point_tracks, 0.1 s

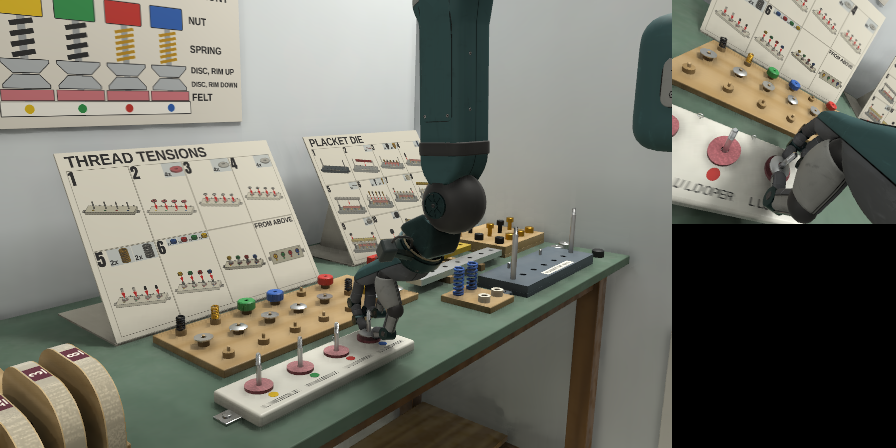R 48 157 837, -12 98 13, -49 -17 85, 9, tips 18 29 107, 18 63 108, 6 43 68. Camera 341, 0 -98 -20
0: (380.6, 251.4, 0.822)
1: (375.0, 338.8, 0.825)
2: (363.7, 331.9, 0.849)
3: (0.018, 0.029, 0.107)
4: (0.018, 0.063, 0.108)
5: (0.006, 0.043, 0.068)

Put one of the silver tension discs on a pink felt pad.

0: (380.6, 251.3, 0.822)
1: (374.4, 338.4, 0.826)
2: (364.1, 332.1, 0.848)
3: (0.018, 0.031, 0.106)
4: (0.019, 0.060, 0.107)
5: (0.006, 0.043, 0.069)
